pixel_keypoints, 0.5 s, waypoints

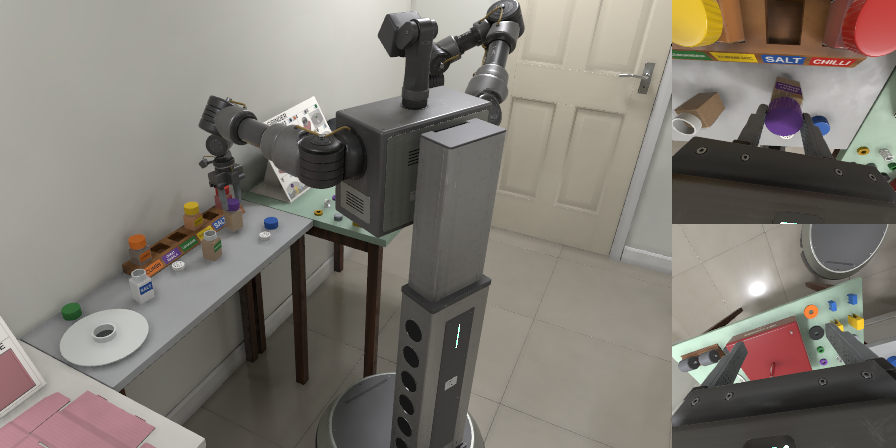R 298 -278 1919, -1 86 50, -59 41 -70, 110. L -343 -69 1867, 10 90 42, 65 -38 66, 46. Base. Camera 996, 0 -86 -51

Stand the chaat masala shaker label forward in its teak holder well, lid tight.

R590325499595368499577385499 L365424449374468459376480457 B500500500
